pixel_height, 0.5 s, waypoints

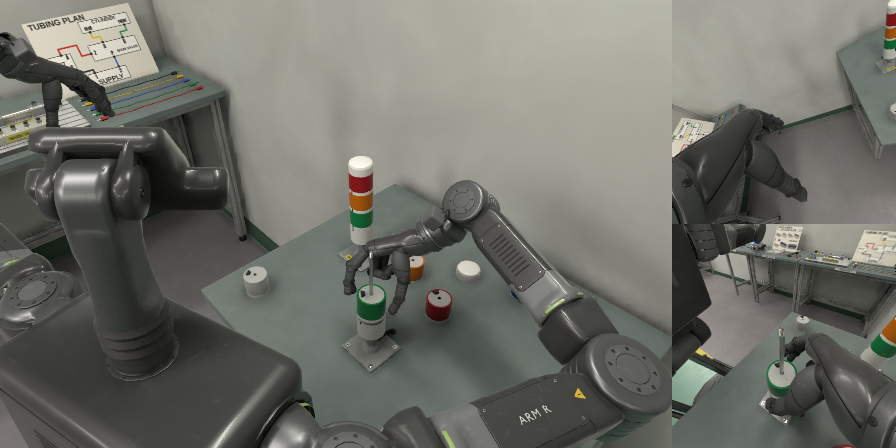R 33 593 547, -33 83 -46, -82 0 58, 68, tips 15 5 124, 24 88 125, 7 88 125, -10 40 66, -21 39 60. L -489 373 800, 0 100 0, -50 0 -86, 96, tips 15 12 123, 21 -106 124, 4 -106 125, -13 -107 122, -28 -104 102. Base. Camera 732, -3 62 78, 100 5 0

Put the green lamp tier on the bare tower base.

R371296138500500500475t500514500i500487500m500487500r500500500l500500500 L081122359 B500500500
